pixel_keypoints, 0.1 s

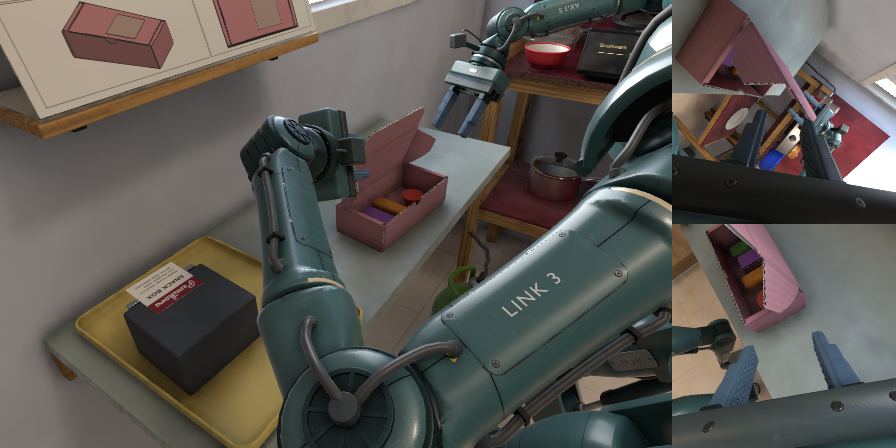R 227 -193 882, -47 87 14, -56 -42 71, 58. L 33 -96 656, 46 -10 88, -14 -99 -5, 36. Base. Camera 475, -2 -82 -58

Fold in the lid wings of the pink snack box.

R645262483626355493600340490 L485387493520373500520430499
